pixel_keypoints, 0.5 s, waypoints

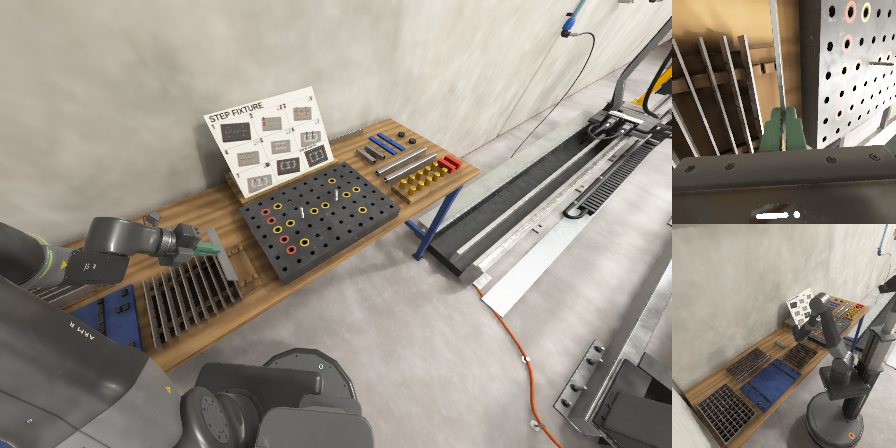R -357 79 657, 47 24 85, 66 -73 -16, 4. Base. Head -86 52. Camera 663, 0 -62 -78

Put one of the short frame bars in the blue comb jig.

R261578368304606378310600390
